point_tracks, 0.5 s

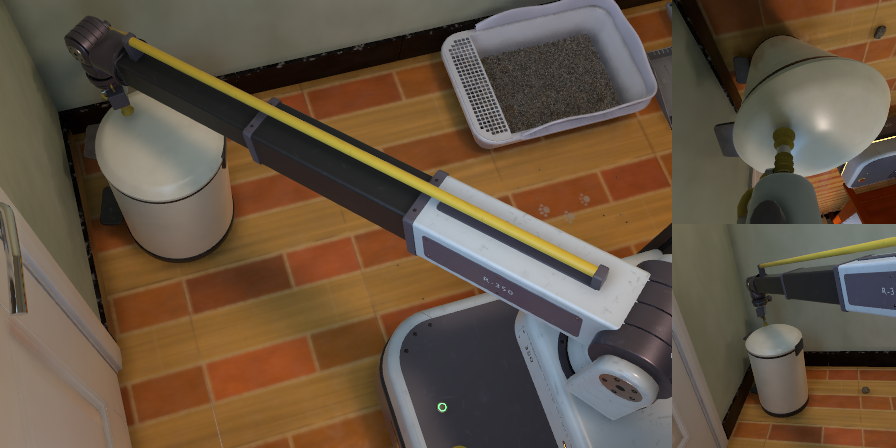R -400 -217 1616, 13 51 85, 93 -36 8, 40. Camera 1825, 6 -38 -92
0: (104.3, 68.1, 1.514)
1: (112.0, 115.5, 1.613)
2: (141.6, 104.6, 1.618)

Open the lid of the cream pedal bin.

0: (106.8, 72.1, 1.525)
1: (114.2, 119.0, 1.624)
2: (143.6, 108.1, 1.629)
